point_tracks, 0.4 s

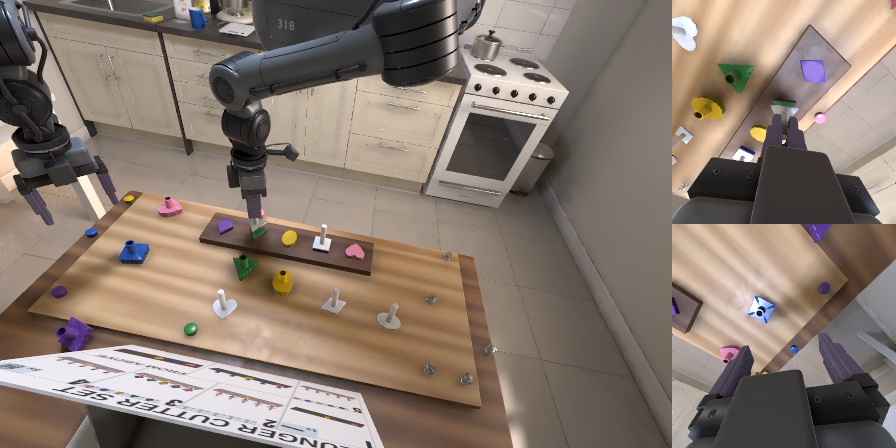R -482 -34 608, -11 72 68, -75 39 -53, 94. L -185 -32 726, -11 72 69, -29 -68 67, 10. Base. Camera 604, 11 -72 -69
0: (48.5, 149.0, 0.526)
1: (113.7, 194.6, 0.638)
2: (42.6, 216.1, 0.578)
10: (249.3, 164.1, 0.644)
11: (252.4, 204.7, 0.736)
12: (254.0, 213.4, 0.716)
base: (0.000, 0.000, 0.000)

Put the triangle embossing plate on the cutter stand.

0: (48.6, 149.0, 0.526)
1: (113.8, 194.6, 0.638)
2: (42.7, 216.1, 0.578)
10: (250.3, 172.6, 0.659)
11: (253.3, 213.0, 0.747)
12: (254.3, 218.8, 0.734)
